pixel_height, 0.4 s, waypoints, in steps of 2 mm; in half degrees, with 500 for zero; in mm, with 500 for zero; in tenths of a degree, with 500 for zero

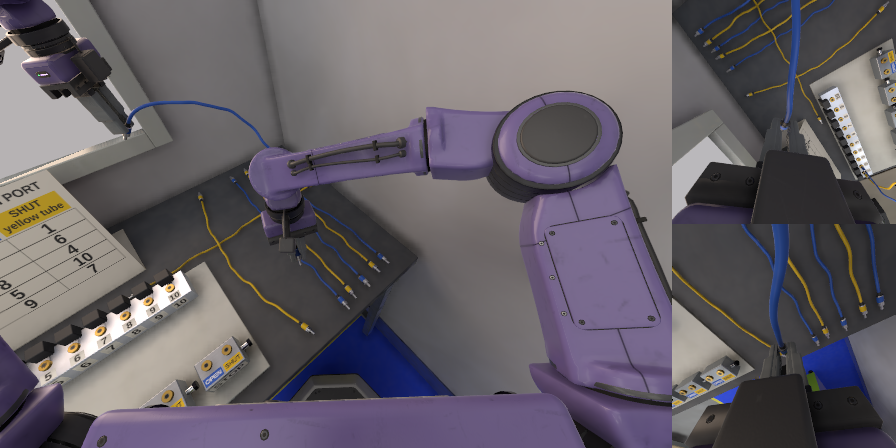R -85 478 277, 4 99 -13, 94 0 34, 11. L -409 265 434, 9 100 1, 1 1 -100, 11. Base. Camera 1487, 0 80 60, 100 0 0

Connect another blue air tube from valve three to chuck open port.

R296250506503501501489 L115122614499496496489 B500500500
